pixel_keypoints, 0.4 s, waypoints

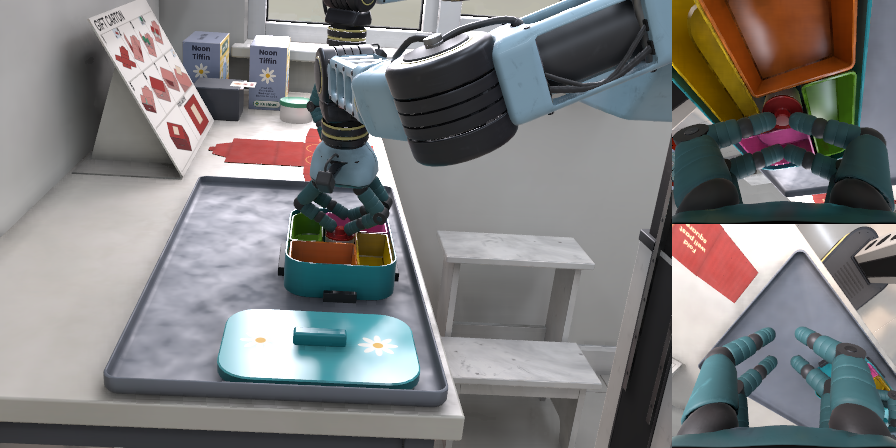R 7 -145 1212, -7 93 35, 73 29 -62, 19, tips 18 -16 130, 19 19 131, -19 15 131, -19 -16 131. L 10 9 1029, -1 86 51, -95 -17 27, 10, tips 19 12 109, 19 -14 109, -19 -7 108, -19 6 109. Base. Camera 422, 6 -93 -36

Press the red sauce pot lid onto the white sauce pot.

R508248500495359499511366501i500500500m500500500r500500500 L508393501497511501515516502t500499499i500502499m500502500r500499499 B500500500
